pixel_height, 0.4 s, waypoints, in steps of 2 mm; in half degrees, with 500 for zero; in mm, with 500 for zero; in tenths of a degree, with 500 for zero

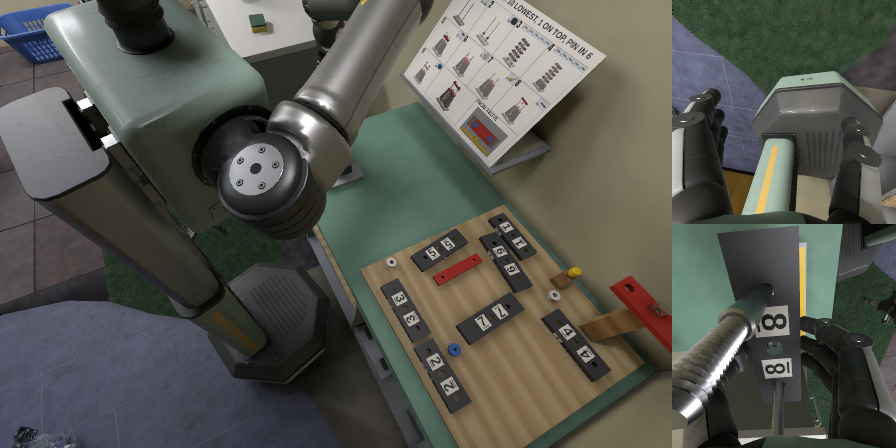R -10 650 780, 0 100 0, -91 0 -42, 48, tips 0 -44 145, 23 23 147, 0 22 147, -23 23 146. L -532 1230 654, -5 98 -20, 89 13 43, 126, tips 0 76 145, 23 -74 147, 0 -74 147, -23 -74 147. Base. Camera 1701, 2 86 51, 100 -2 0

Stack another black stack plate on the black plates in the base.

R327131482501500500485t500527496i500487496m500484494r500486495 L207236235 B500500500
